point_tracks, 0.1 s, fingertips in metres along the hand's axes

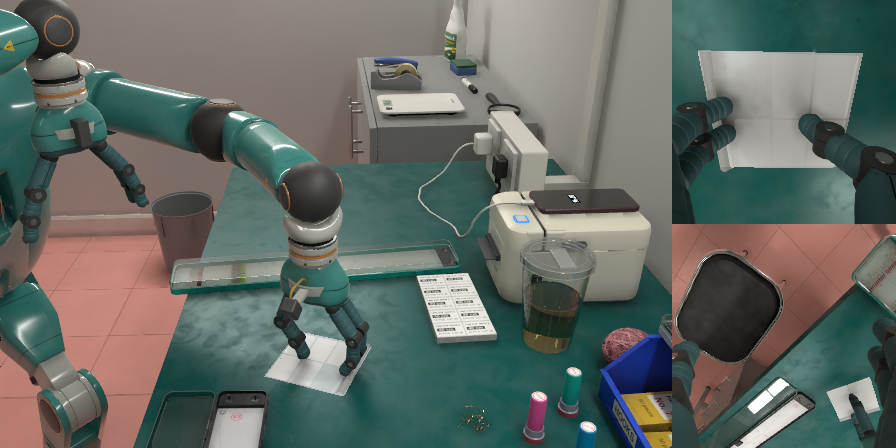R -327 -16 849, 3 89 45, 70 -34 63, 126, tips 0 -75 146, 12 74 147, -12 74 147. L -26 170 861, 1 89 46, -92 -17 36, 48, tips 0 20 146, 12 -46 146, -12 -45 146. Camera 1310, -2 -89 -45
0: (66.3, 122.7, 0.795)
1: (30.2, 229.9, 0.803)
2: (135.5, 193.7, 0.895)
3 thumb: (0.000, -0.075, 0.146)
4 index: (0.012, 0.074, 0.147)
5 middle: (-0.012, 0.074, 0.147)
10: (313.1, 274.2, 0.805)
11: (292.8, 344.6, 0.873)
12: (339.3, 357.3, 0.848)
13 thumb: (0.000, 0.020, 0.146)
14 index: (0.012, -0.046, 0.146)
15 middle: (-0.012, -0.045, 0.146)

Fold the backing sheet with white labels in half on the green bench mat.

0: (66.9, 123.1, 0.795)
1: (30.8, 230.3, 0.803)
2: (136.0, 194.1, 0.895)
10: (314.9, 278.0, 0.807)
11: (292.4, 347.1, 0.875)
12: (339.6, 360.9, 0.851)
15 middle: (-0.012, -0.047, 0.146)
